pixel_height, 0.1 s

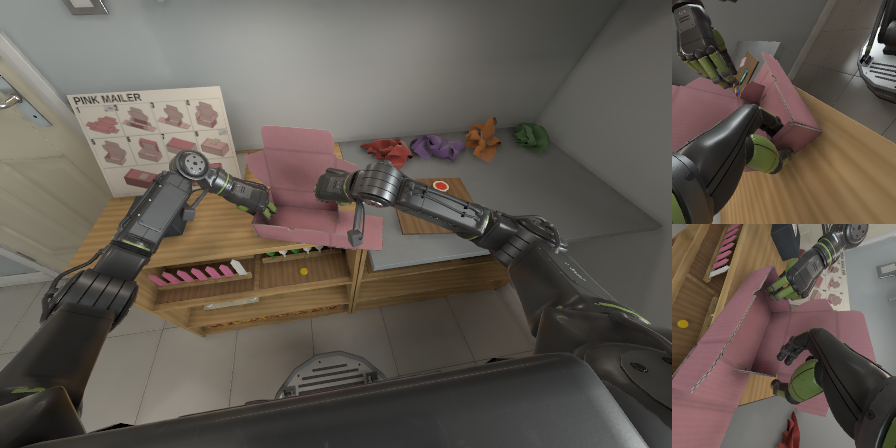R 0 433 423, 14 82 56, -95 -4 29, 31, tips 15 24 124, 24 70 125, 6 70 125, -10 40 66, -21 39 60. L -215 506 425, 4 97 26, -99 0 15, 4, tips 15 -37 123, 23 -56 124, 5 -56 123, -10 -42 56, -22 -41 51. Base. Head -8 52. Camera 542, 0 79 62, 100 0 0

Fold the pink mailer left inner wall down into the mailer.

R338198113490511511501t500500500i500500500m500499500r500500500l500500500 L262216038500495500496t503476490i498512495m500509495r500499500l500500500 B500500500
